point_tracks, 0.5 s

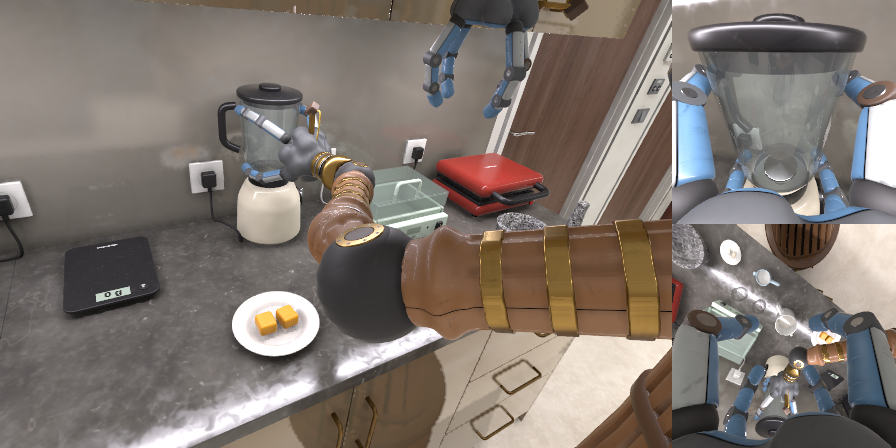R 224 -214 643, -10 85 52, -94 8 -32, 100, tips 0 -60 178, 60 0 178, 0 60 179, -59 0 179. L -155 -206 917, -68 -44 59, 58 -81 7, 170, tips 0 98 180, 109 -4 177, 3 -92 180, -81 -1 179. Camera 583, 10 -84 -53
0: (490.3, 15.4, 0.580)
1: (496.6, 96.8, 0.662)
2: (437.1, 95.0, 0.624)
3: (0.000, -0.060, 0.178)
4: (0.060, 0.000, 0.178)
5: (0.000, 0.060, 0.179)
6: (-0.059, 0.000, 0.179)
10: (302.0, 153.9, 0.846)
11: (293.9, 106.0, 0.923)
12: (247.0, 168.9, 0.910)
13: (0.000, 0.098, 0.180)
14: (0.109, -0.004, 0.177)
15: (0.003, -0.092, 0.180)
16: (-0.081, -0.001, 0.179)

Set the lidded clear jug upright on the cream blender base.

0: (490.6, 15.3, 0.580)
1: (496.8, 96.7, 0.662)
2: (437.4, 94.9, 0.624)
3: (0.000, -0.059, 0.178)
4: (0.059, 0.000, 0.178)
5: (0.000, 0.059, 0.179)
6: (-0.060, 0.000, 0.179)
10: (302.1, 155.9, 0.847)
11: (292.3, 110.5, 0.924)
12: (248.9, 168.0, 0.912)
13: (-0.001, 0.074, 0.183)
14: (0.090, 0.015, 0.181)
15: (-0.015, -0.049, 0.178)
16: (-0.044, -0.018, 0.174)
